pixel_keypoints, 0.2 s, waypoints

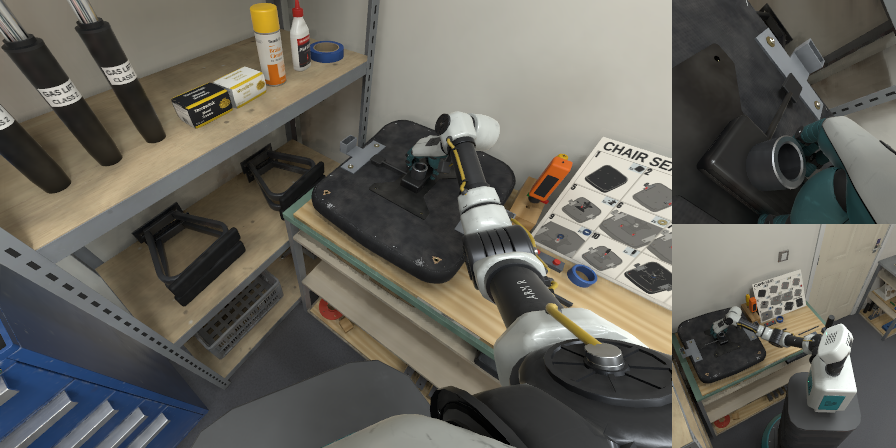R 256 -158 846, 16 45 88, -78 -49 39, 52, tips 14 12 124, 21 79 125, 4 79 125, -12 79 122, -27 75 109. Base. Head -20 50. Camera 677, 0 -63 -78

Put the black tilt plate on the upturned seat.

R591376496593424500576412493t500536491i499480496m500488497r500495499l500500500 B500500500
